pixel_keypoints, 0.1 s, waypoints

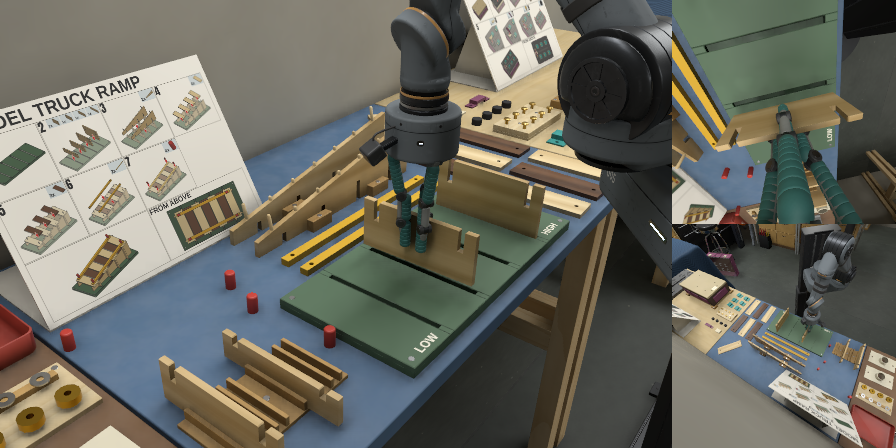R 116 21 980, 1 88 48, 99 7 -14, 15. Base. Camera 572, 0 -87 -50

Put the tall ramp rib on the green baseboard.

R595398520582508520596509522 B500500500
